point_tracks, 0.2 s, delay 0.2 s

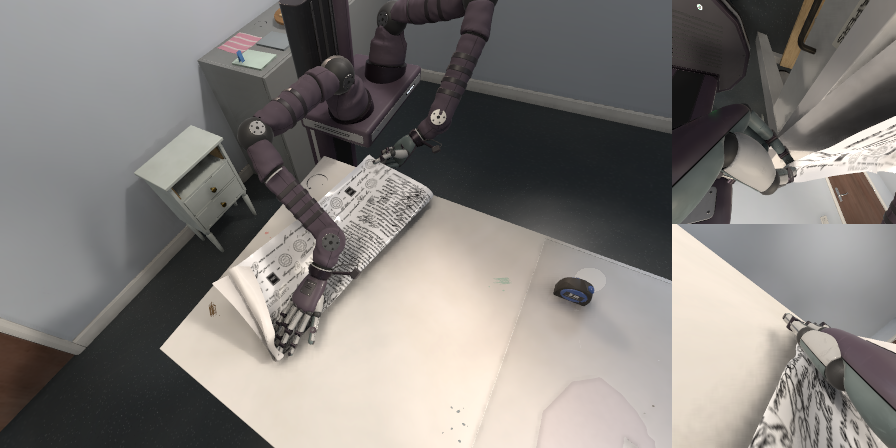R -61 279 917, -1 79 61, -54 51 -67, 34, tips 62 118 83, 27 160 110, 4 175 107, -18 162 110, -41 136 96. L 140 -207 1126, -92 32 -22, 5 -47 -88, 0, tips 12 -34 140, 16 -42 141, 7 -38 65, -9 -36 58, -23 -35 52. Camera 1754, -13 -57 -81
0: (311.8, 294.4, 0.844)
1: (318.7, 315.5, 0.936)
2: (307.5, 329.3, 0.899)
3: (0.062, 0.118, 0.083)
4: (0.027, 0.160, 0.110)
5: (0.004, 0.175, 0.107)
6: (-0.018, 0.162, 0.110)
7: (-0.041, 0.136, 0.096)
10: (405.9, 153.5, 1.152)
11: (375.9, 161.2, 1.117)
12: (375.0, 164.9, 1.135)
13: (0.012, -0.034, 0.140)
14: (0.016, -0.042, 0.141)
15: (0.007, -0.038, 0.065)
16: (-0.009, -0.036, 0.058)
17: (-0.023, -0.035, 0.052)

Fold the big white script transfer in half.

0: (310.9, 295.1, 0.843)
1: (318.3, 315.7, 0.935)
2: (307.2, 329.7, 0.899)
3: (0.061, 0.118, 0.083)
4: (0.028, 0.159, 0.110)
5: (0.007, 0.175, 0.109)
6: (-0.020, 0.161, 0.111)
10: (406.2, 153.2, 1.153)
11: (376.3, 160.7, 1.119)
12: (375.4, 164.4, 1.136)
13: (0.015, -0.044, 0.137)
14: (0.017, -0.033, 0.137)
17: (-0.023, -0.035, 0.053)
